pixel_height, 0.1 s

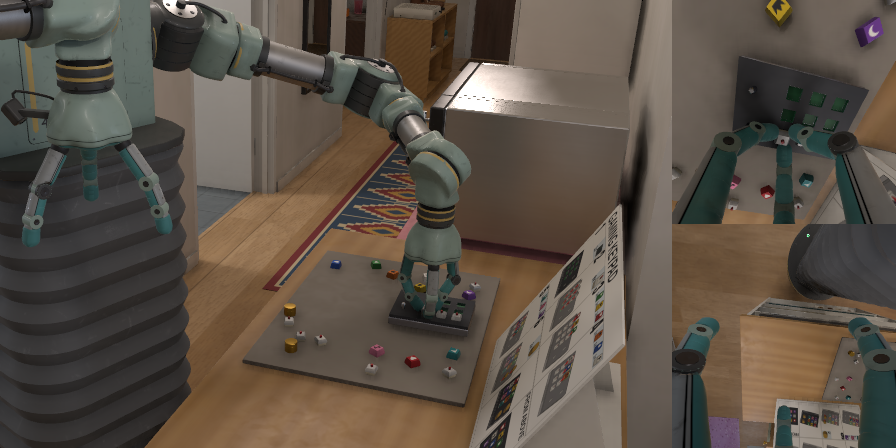R -263 370 893, 0 100 0, 65 0 76, 142, tips 0 -82 147, 71 41 147, -71 41 147. L 175 647 1219, 0 100 0, 89 0 46, 14, tips 0 15 146, 13 -8 146, -14 -8 146. Base. Camera 690, 1 38 92, 100 -4 0

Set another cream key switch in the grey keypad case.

R095214319 L427305042500500500486t500497498i497503498m503502498 B500500500
